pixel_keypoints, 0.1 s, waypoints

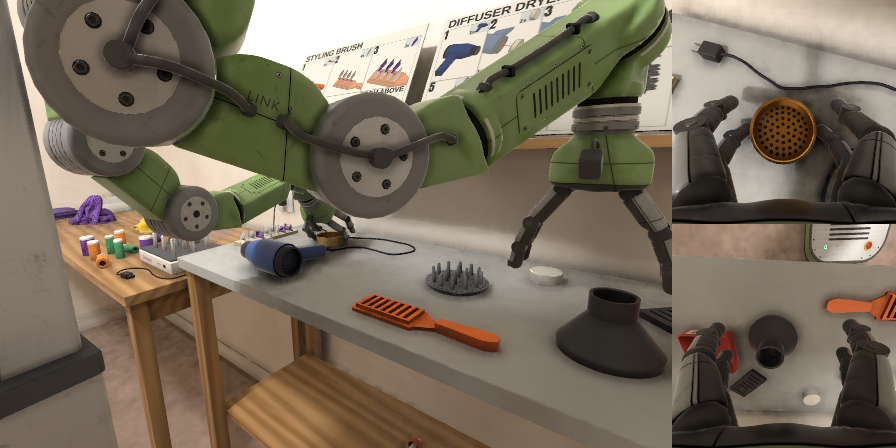R 295 47 433, 4 97 22, -78 -11 62, 126, tips 18 -74 147, 18 74 147, -18 74 147, -18 -74 147. L -13 27 1072, 34 58 75, 89 6 -45, 102, tips 18 59 146, 18 -59 147, -18 -47 148, -18 47 148. Base. Camera 293, -4 -97 -22

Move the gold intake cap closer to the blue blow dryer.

R762403499 L479477500511517502478512498t500500500i500500500m500483498r500516498 B501499500
